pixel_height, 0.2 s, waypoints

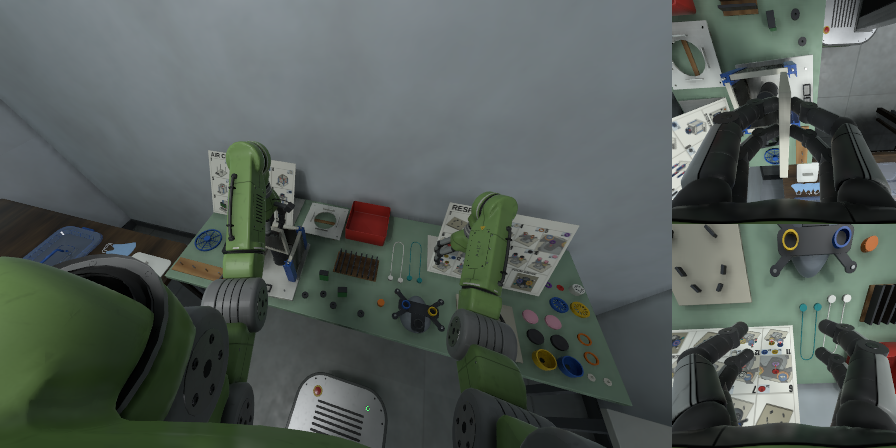R 386 678 380, 0 100 0, -96 0 27, 78, tips 18 -47 146, 18 47 147, -18 47 147, -18 -47 147. L -195 572 432, 0 100 -2, -33 -2 -94, 6, tips 19 11 146, 18 -11 146, -18 -10 146, -18 12 145. Base. Head 16 52. Camera 888, 0 79 62, 100 0 0

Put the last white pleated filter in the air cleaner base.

R452260210500500500501i500500500m500500500r500500500 L266236294500486501494t500480490i500529484m500530483r500470484 B500500500 E499500
